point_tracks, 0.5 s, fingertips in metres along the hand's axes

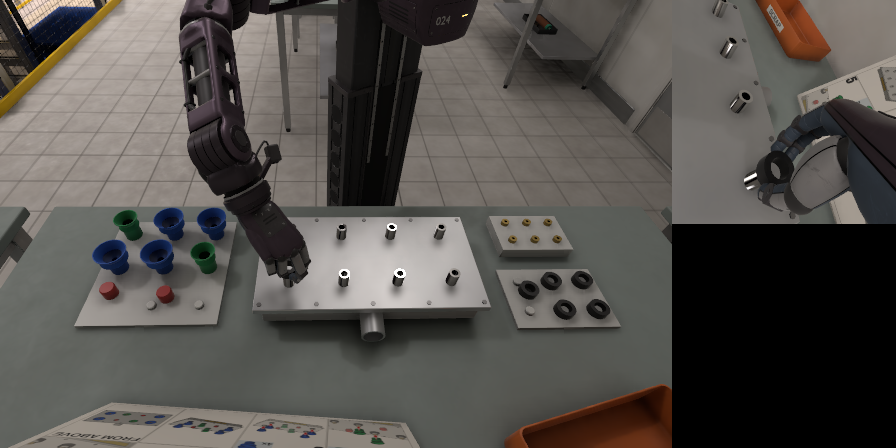R -75 63 578, -3 67 74, 73 52 -44, 27, tips 13 19 105, 20 58 106, 5 59 105, -8 34 55, -18 33 49. Base. Camera 583, 3 -67 -74
0: (280.1, 209.8, 0.489)
1: (276.4, 255.3, 0.589)
2: (297.0, 272.7, 0.568)
3 thumb: (0.013, 0.019, 0.105)
4 index: (0.020, 0.058, 0.106)
5 middle: (0.005, 0.059, 0.105)
6 ring: (-0.008, 0.034, 0.055)
7 little: (-0.018, 0.033, 0.049)
base: (0.000, 0.000, 0.000)

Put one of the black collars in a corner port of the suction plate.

0: (282.2, 226.1, 0.512)
1: (278.8, 267.6, 0.611)
2: (297.5, 283.8, 0.592)
3 thumb: (0.013, 0.021, 0.105)
4 index: (0.020, 0.056, 0.105)
5 middle: (0.005, 0.058, 0.105)
6 ring: (-0.008, 0.034, 0.054)
